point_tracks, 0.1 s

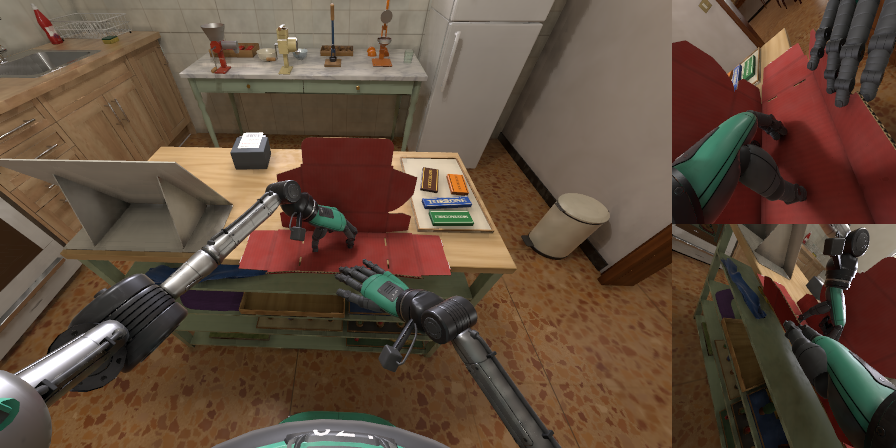R 72 187 579, -9 55 83, -65 -67 37, 26, tips 55 104 74, 28 140 100, 7 149 107, -13 133 108, -41 124 84. L -8 58 707, 1 67 74, -98 15 -13, 79, tips 16 2 125, 23 -93 126, 7 -91 125, -10 -41 65, -21 -39 58. Base. Head 2 45. Camera 1394, 0 -68 -73
0: (379.6, 288.0, 0.480)
1: (374.3, 314.3, 0.571)
2: (360.3, 298.4, 0.588)
3: (0.055, 0.104, 0.074)
4: (0.028, 0.140, 0.100)
5: (0.007, 0.149, 0.107)
6: (-0.013, 0.133, 0.108)
7: (-0.041, 0.124, 0.084)
10: (331.3, 213.7, 0.618)
11: (314.3, 247.2, 0.700)
12: (349.7, 241.3, 0.713)
13: (0.016, 0.002, 0.125)
14: (0.023, -0.093, 0.126)
15: (0.007, -0.091, 0.125)
16: (-0.010, -0.041, 0.065)
17: (-0.021, -0.039, 0.058)
base: (0.000, 0.000, 0.000)
head: (0.038, 0.784)

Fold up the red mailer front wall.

0: (380.5, 294.6, 0.477)
1: (374.7, 320.5, 0.567)
2: (360.8, 304.6, 0.584)
3: (0.055, 0.104, 0.075)
4: (0.026, 0.144, 0.096)
5: (0.005, 0.143, 0.112)
6: (-0.015, 0.136, 0.106)
7: (-0.040, 0.123, 0.084)
10: (330.7, 218.5, 0.629)
11: (313.7, 251.1, 0.711)
12: (348.5, 245.4, 0.724)
13: (0.015, 0.000, 0.125)
14: (0.024, -0.093, 0.126)
15: (0.006, -0.093, 0.126)
head: (0.035, 0.784)
